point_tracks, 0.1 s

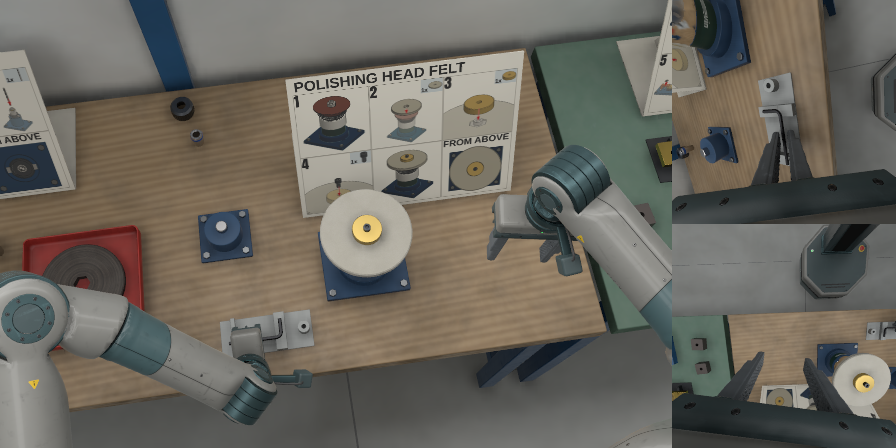R 280 43 1096, 0 36 93, -100 -4 1, 70. L -148 214 1302, -6 -14 99, 12 98 14, 13. Base. Camera 1313, 0 -37 -93
0: (538.4, 222.7, 0.984)
1: (546.9, 251.9, 1.096)
2: (488.3, 249.6, 1.097)
10: (250.6, 362.1, 1.184)
11: (255.3, 349.2, 1.305)
12: (252.7, 331.6, 1.300)
base: (0.000, 0.000, 0.000)

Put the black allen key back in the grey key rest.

0: (538.5, 222.8, 0.984)
1: (547.0, 252.0, 1.095)
2: (488.3, 249.7, 1.097)
10: (250.6, 363.2, 1.178)
11: (255.6, 352.0, 1.299)
12: (252.5, 330.7, 1.294)
